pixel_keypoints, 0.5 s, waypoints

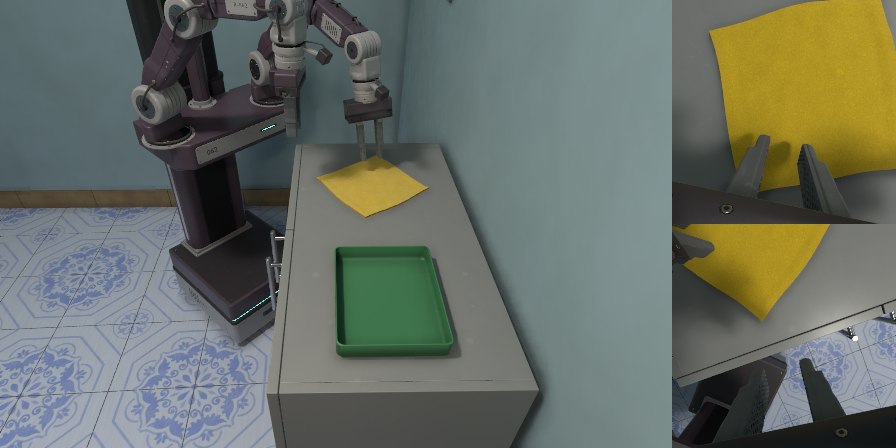R -99 -227 1033, -1 78 62, -11 62 -78, 34. L 92 -182 1146, 11 86 50, -98 19 -11, 31. Camera 1421, 0 -78 -62

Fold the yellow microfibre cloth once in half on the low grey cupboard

R472314560471377551476390560 L534313536523375552542381528
